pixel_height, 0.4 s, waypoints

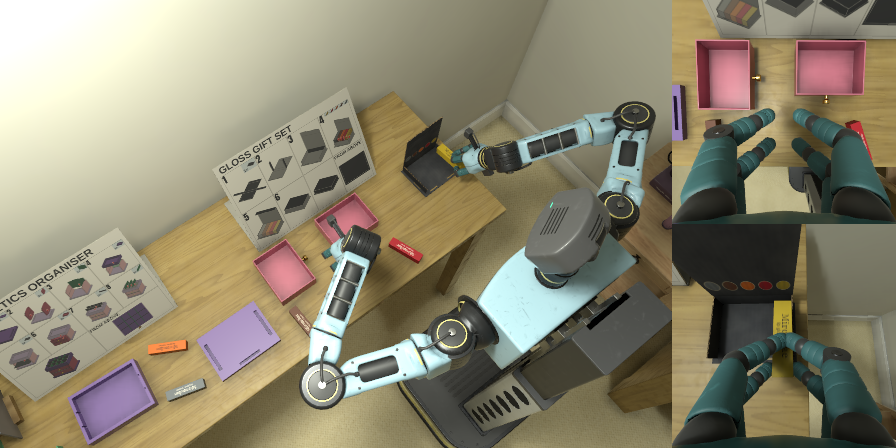R 331 1438 844, -35 82 45, 79 0 62, 0, tips 19 -3 130, 19 7 131, -19 15 130, -19 -18 130. L -8 1352 526, -20 94 28, 81 0 59, 18, tips 19 17 131, 19 -17 131, -19 -17 131, -19 17 131. Base. Camera 1515, -1 91 41, 100 2 0

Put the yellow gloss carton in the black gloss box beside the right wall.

R456163050500502501500t500522486i500466476m500467481r500533482 L340252163500500499501t500501500i500500500m500500500r500500500 B500501500
